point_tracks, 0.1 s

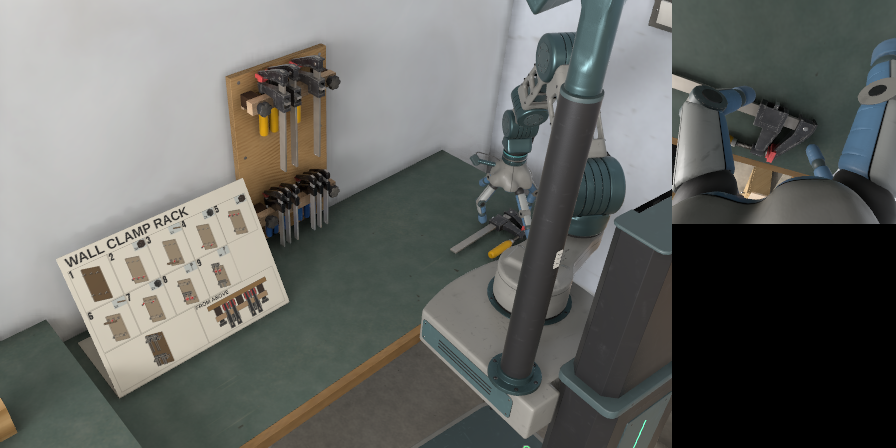R 437 -29 1816, 0 80 60, 95 -19 25, 104, tips 0 -62 158, 124 0 138, 0 62 157, -124 0 138. Base. Camera 1119, 0 -79 -61
0: (510.7, 172.7, 1.744)
1: (482.3, 216.2, 1.801)
2: (525.1, 207.3, 1.832)
3: (0.000, -0.062, 0.158)
4: (0.124, 0.000, 0.138)
5: (0.000, 0.062, 0.157)
6: (-0.124, 0.000, 0.138)
base: (0.000, 0.000, 0.000)

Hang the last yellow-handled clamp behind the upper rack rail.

0: (510.4, 174.6, 1.747)
1: (482.2, 217.9, 1.804)
2: (524.6, 209.0, 1.835)
5: (0.000, 0.061, 0.157)
6: (-0.123, 0.000, 0.139)
